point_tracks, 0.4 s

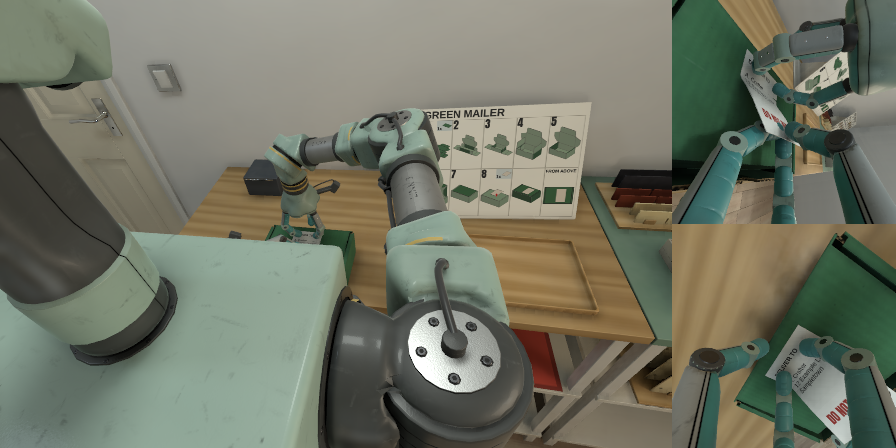R -72 14 895, 13 66 74, -21 75 -63, 36, tips 0 -26 147, 23 13 146, -23 13 146. L -94 64 817, 75 -24 62, 2 -92 -39, 2, tips 0 10 146, 8 -5 147, -7 -5 147. Base. Camera 1506, -11 -72 -69
0: (297.8, 195.2, 0.806)
1: (310.1, 220.2, 0.913)
2: (304.5, 236.6, 0.877)
3: (0.000, -0.026, 0.147)
4: (0.023, 0.013, 0.146)
5: (-0.023, 0.013, 0.146)
10: (249.7, 266.1, 0.743)
11: (295.2, 245.9, 0.813)
12: (295.4, 254.1, 0.821)
13: (0.000, 0.010, 0.146)
14: (0.008, -0.005, 0.147)
15: (-0.007, -0.005, 0.147)
base: (0.000, 0.000, 0.000)

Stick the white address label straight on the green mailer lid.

0: (298.7, 197.0, 0.809)
1: (310.8, 221.5, 0.916)
2: (305.2, 238.1, 0.881)
4: (0.023, 0.013, 0.147)
5: (-0.023, 0.014, 0.147)
10: (244.6, 271.7, 0.722)
11: (291.7, 246.2, 0.787)
12: (292.2, 263.0, 0.804)
13: (0.000, 0.019, 0.146)
14: (0.019, -0.011, 0.145)
15: (-0.017, -0.010, 0.146)
